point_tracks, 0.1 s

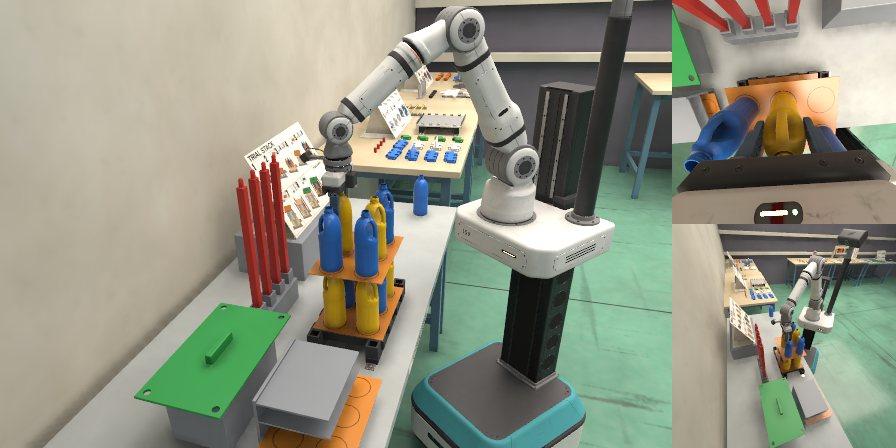R 10 -29 1294, 5 90 43, 34 -42 84, 54. Base. Camera 868, -5 -90 -43
0: (336.8, 167.7, 1.241)
1: (334.1, 217.8, 1.262)
2: (343.5, 206.1, 1.325)
base: (0.000, 0.000, 0.000)

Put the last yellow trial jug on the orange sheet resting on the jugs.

0: (336.8, 169.5, 1.242)
1: (334.4, 219.2, 1.265)
2: (343.3, 208.1, 1.324)
